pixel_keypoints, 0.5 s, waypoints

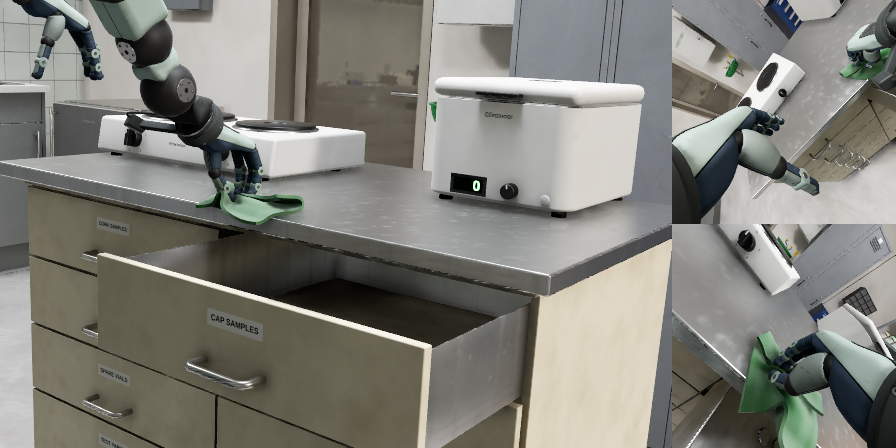R -147 -44 1227, 9 93 37, 61 -35 71, 8, tips 13 32 103, 17 51 105, 3 54 105, -10 51 102. L -384 -217 1227, -5 98 20, -61 13 -78, 81, tips 13 10 103, 18 -89 104, 3 -89 105, -11 -90 102. Camera 388, 5 -98 -20

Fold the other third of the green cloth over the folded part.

R388332504391458501407447504t499494502i501502501m500500500r500499500 L232147500
